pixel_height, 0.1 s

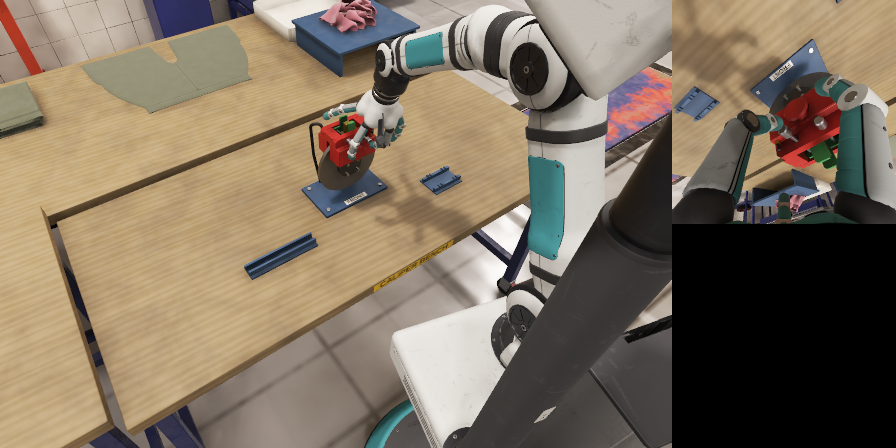R 72 670 890, -17 95 25, -51 -30 80, 150, tips 0 -16 146, 65 -22 148, 69 94 130, -69 95 130, -57 -18 150. Base. Camera 892, -1 74 67, 100 2 0

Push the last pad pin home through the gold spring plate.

R370138222500499500500t500500500i501500499m500500500r500500500l498499498 B500500500
